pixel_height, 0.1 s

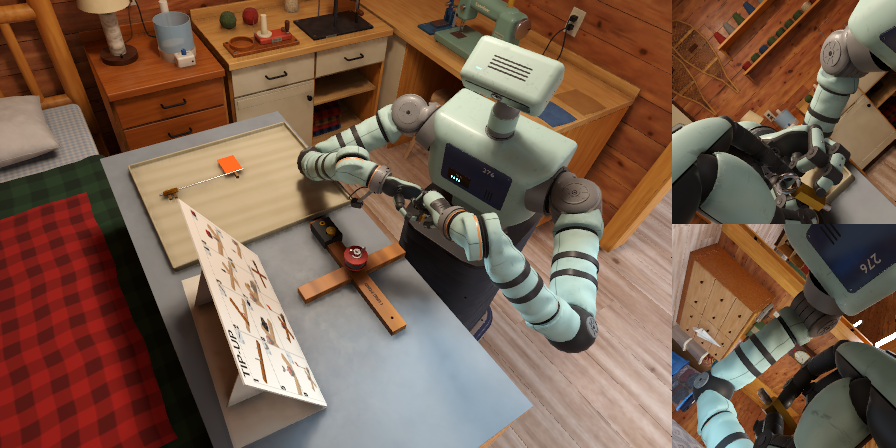R 236 685 656, 36 11 -93, 93 0 36, 2, tips 17 28 91, 16 48 92, 5 38 52. L 231 670 652, -15 90 42, 43 44 -79, 16, tips 13 -19 104, 13 -60 105, 5 -36 63. Base. Camera 913, 5 74 67, 100 -7 0

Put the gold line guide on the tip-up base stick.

R422217228500500500498t500511494i501490495m500500500 L422214243500500500495t500496500i500504500m500501500 B500500500
